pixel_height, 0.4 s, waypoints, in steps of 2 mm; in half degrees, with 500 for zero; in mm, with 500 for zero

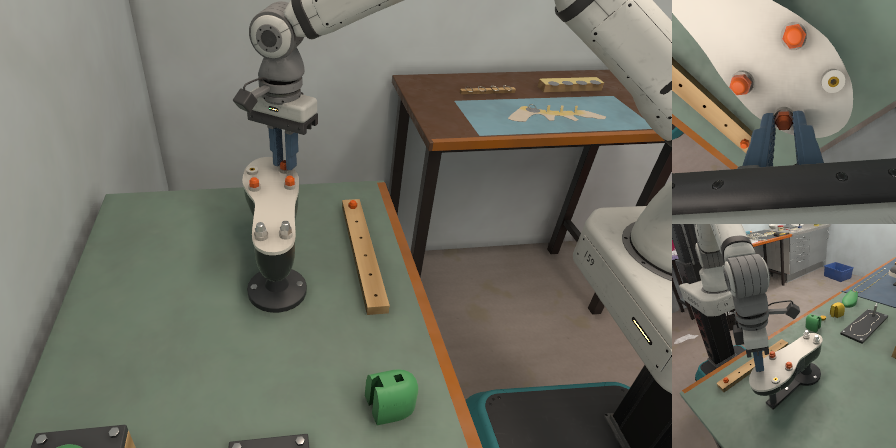R -79 466 786, 1 100 0, -88 1 47, 17. Camera 1404, 1 61 79, 100 -2 0

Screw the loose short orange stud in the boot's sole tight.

R284159468500500500515
